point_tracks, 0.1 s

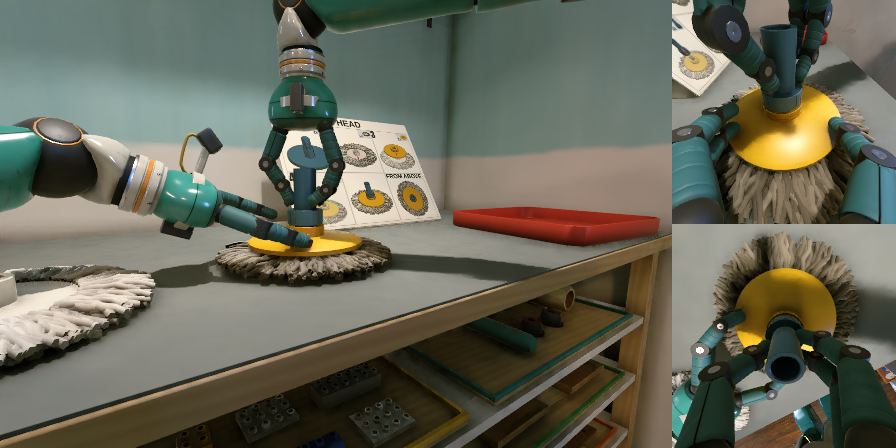R -44 -39 440, -1 99 14, 100 2 -8, 20, tips 0 -19 145, 12 20 146, -12 15 145. L -75 6 427, 78 28 56, 52 20 -83, 100, tips 0 59 146, 12 -57 147, -12 -58 147. Base. Camera 113, 0 -99 -14
0: (301.8, 101.9, 0.424)
1: (288.2, 194.0, 0.442)
2: (317.0, 194.3, 0.439)
3: (0.000, -0.019, 0.145)
4: (0.012, 0.020, 0.146)
5: (-0.012, 0.015, 0.145)
10: (183.4, 198.1, 0.360)
11: (297.8, 238.7, 0.377)
12: (263.0, 218.8, 0.477)
13: (0.000, 0.059, 0.146)
14: (0.012, -0.057, 0.147)
15: (-0.012, -0.058, 0.147)
base: (0.000, 0.000, 0.000)

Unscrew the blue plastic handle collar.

0: (302.5, 102.2, 0.425)
1: (294.1, 194.1, 0.440)
2: (312.4, 194.1, 0.443)
3: (0.000, 0.007, 0.132)
4: (0.012, -0.002, 0.137)
5: (-0.012, -0.004, 0.137)
10: (183.8, 206.3, 0.362)
11: (294.1, 246.8, 0.386)
12: (263.9, 227.0, 0.473)
13: (0.000, 0.054, 0.147)
15: (-0.012, -0.055, 0.147)
